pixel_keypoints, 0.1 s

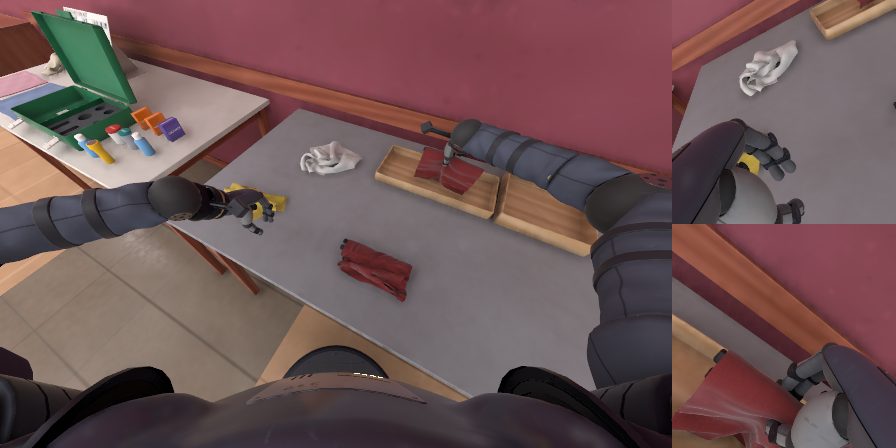R 374 -215 754, 9 45 89, 50 -79 35, 11, tips 15 30 124, 24 55 125, 6 57 125, -10 43 56, -22 42 51. L -186 0 574, 17 62 77, -31 77 -56, 25, tips 15 -27 124, 23 -67 125, 6 -67 125, -10 -40 66, -21 -39 60. Base. Head 0 54. Camera 584, 0 -58 -81

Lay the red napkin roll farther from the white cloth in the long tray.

R623363517608408517610402512t501512497i499495499m500495498r500500500l501499500 L404447499421511496432487503t500500500i500500500m501500500r500500500l501500500
